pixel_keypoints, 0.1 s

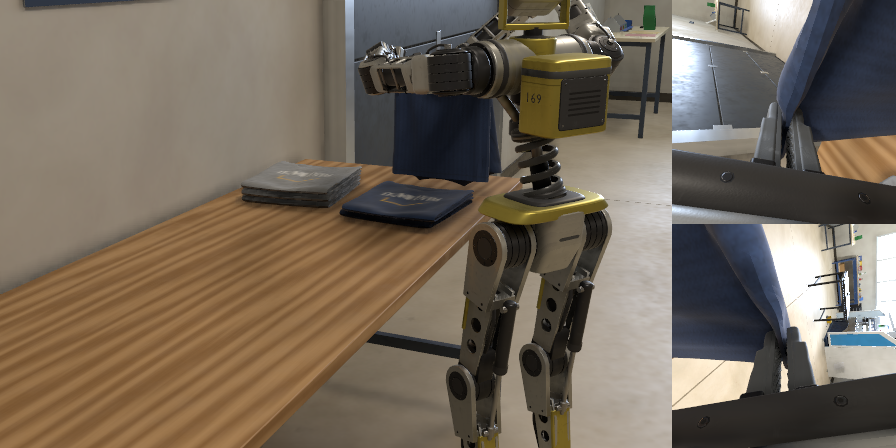R 411 -412 2461, 34 13 93, 15 -99 8, 8. L 203 -436 2548, 40 13 91, -15 99 -8, 7. Base. Camera 1457, -1 -96 -29

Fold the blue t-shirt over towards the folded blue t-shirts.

R632270497638299497641281498 L551265497565289497566281497 B500500500
